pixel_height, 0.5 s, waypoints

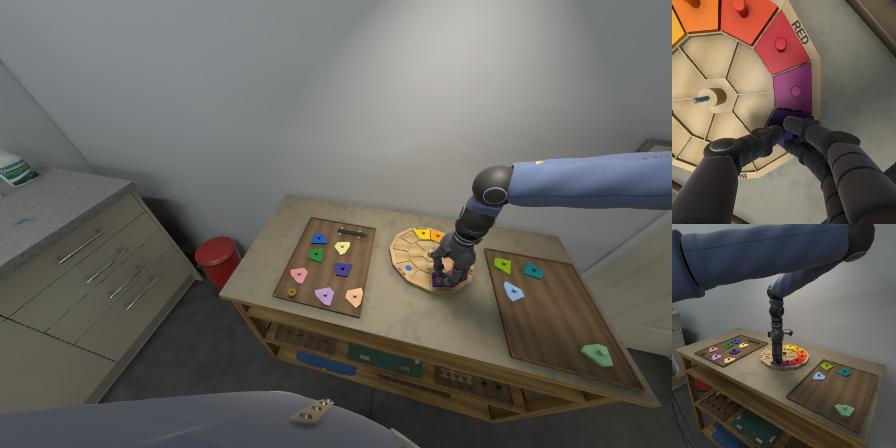R 352 648 414, 0 100 1, 36 1 -93, 0, tips 0 -12 177, 15 9 178, -15 10 178. Base. Camera 707, 0 70 71, 100 1 0

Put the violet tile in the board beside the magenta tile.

R440275052500498499500t500502499i500497499m500498499 B500500500
